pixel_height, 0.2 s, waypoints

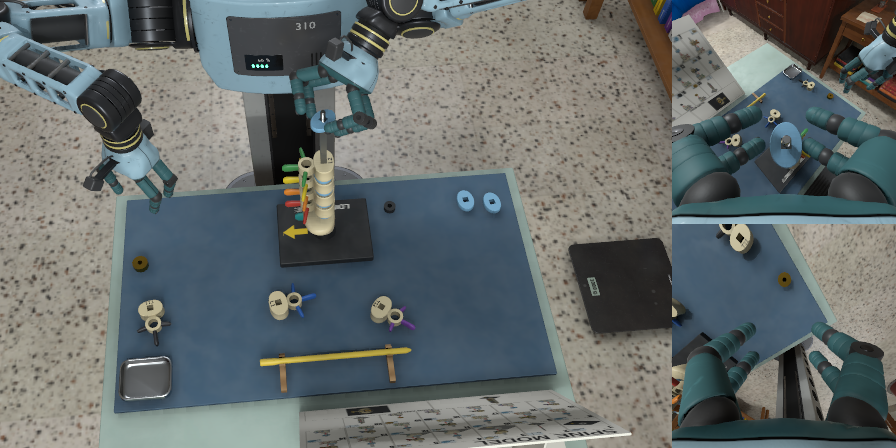R -313 1039 714, 0 100 0, -86 0 50, 57, tips 19 -37 131, 19 37 131, -19 37 131, -19 -37 131. L -24 881 715, -51 60 -62, -77 0 64, 38, tips 18 27 111, 19 -27 112, -19 -27 111, -19 27 111. Base. Camera 1219, 1 85 53, 100 -1 0

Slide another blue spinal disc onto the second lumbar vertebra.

R141188179500500500499t500500500i500501500m500500500r500500500 L313126344490500509501t500501500i500500500m500500499r500500500 B500500500
